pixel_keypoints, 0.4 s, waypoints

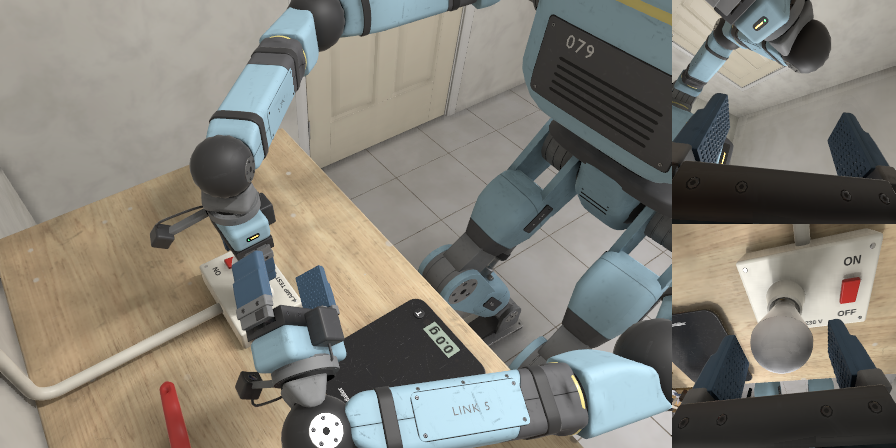R -127 48 774, 6 68 73, -54 -59 60, 76. L -60 57 592, -26 -87 43, -58 -21 -78, 94. Camera 750, -1 -67 -74

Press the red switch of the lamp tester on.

R357393553389511531376489510 L471733500
